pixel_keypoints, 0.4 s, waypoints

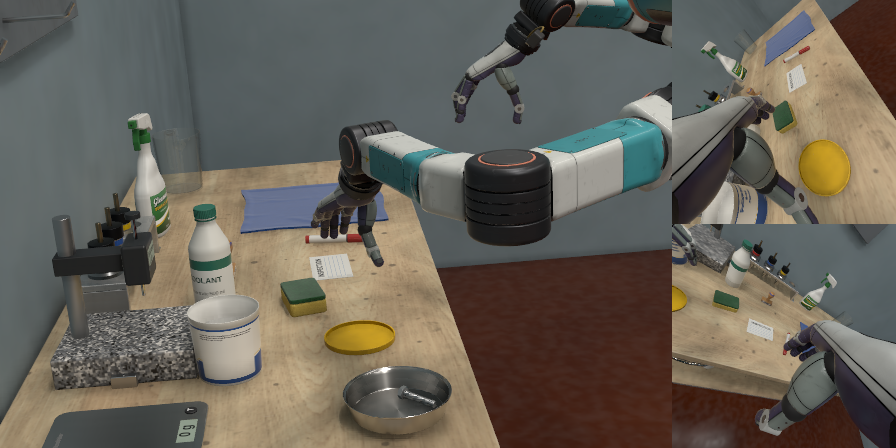R 272 -193 1841, 7 95 32, -95 -3 31, 89, tips 15 -4 122, 21 99 120, 4 100 123, -12 100 119, -29 98 100. L 36 42 1614, 7 95 32, 38 27 -89, 93, tips 15 29 110, 21 -123 106, 4 -125 110, -12 -124 107, -30 -118 84. Camera 714, -7 -95 -32

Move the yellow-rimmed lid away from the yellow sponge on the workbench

R648239500681338499618339500t500500500i500500500m500500500r500500500l500500500 L516389487536516488508486488t500500500i500500500m500500500r500500501l500500500
